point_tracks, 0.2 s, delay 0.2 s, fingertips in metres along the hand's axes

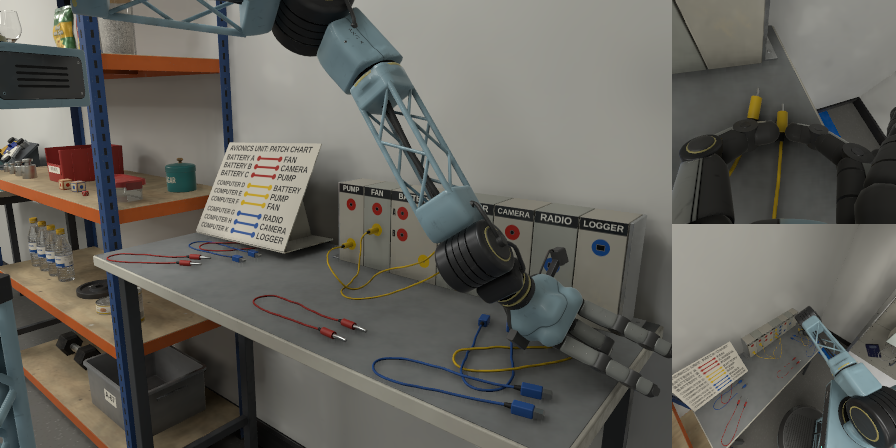R 402 200 845, 75 56 36, 40 5 -91, 6, tips 0 -18 158, 30 124 157, 0 12 161, -30 123 158. Base. Camera 412, -1 -97 -24
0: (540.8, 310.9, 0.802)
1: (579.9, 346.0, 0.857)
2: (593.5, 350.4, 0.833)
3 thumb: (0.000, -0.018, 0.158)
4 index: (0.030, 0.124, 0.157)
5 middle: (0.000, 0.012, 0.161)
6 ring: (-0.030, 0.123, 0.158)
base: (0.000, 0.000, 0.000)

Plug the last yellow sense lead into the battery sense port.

0: (540.4, 308.6, 0.801)
1: (581.2, 344.4, 0.853)
2: (591.7, 347.7, 0.835)
3 thumb: (0.000, 0.004, 0.143)
4 index: (0.030, 0.111, 0.168)
5 middle: (0.000, -0.021, 0.135)
6 ring: (-0.030, 0.110, 0.168)
